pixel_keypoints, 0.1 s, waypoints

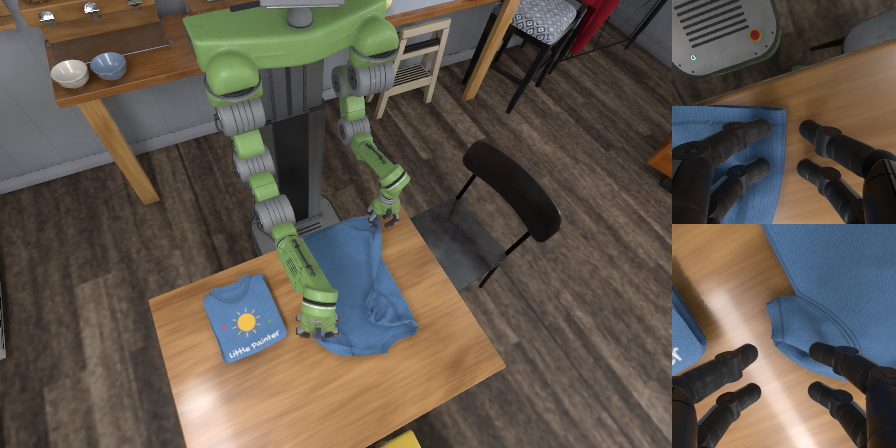R -54 303 1110, -6 50 86, 100 2 6, 40, tips 18 -28 147, 18 28 147, -18 28 147, -18 -28 147. L 161 -12 1389, -7 50 86, 99 -6 11, 22, tips 18 19 147, 18 -18 146, -18 -19 147, -18 19 147. Base. Camera 1205, 6 -50 -86

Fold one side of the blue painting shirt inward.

R481637501471654501489654500t500500500i500501500m500500500r500500500 L549468502547494501539494502t500500500i500500500m500499500r500501499 B499500500
